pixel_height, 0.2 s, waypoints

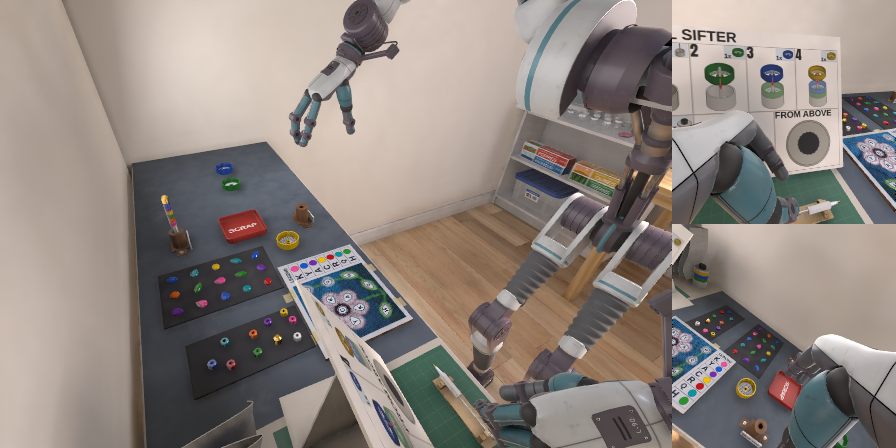R -14 295 778, 0 100 0, -83 0 -55, 119, tips 21 -13 152, 30 130 154, 6 130 155. L 238 457 215, -26 82 51, 89 0 45, 12, tips 22 -35 153, 23 -81 155, 8 -54 93. Base. Camera 557, 2 59 81, 100 -3 0

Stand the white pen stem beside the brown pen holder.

R326132261 L481392077500499500501t500500500i500499500m500500500
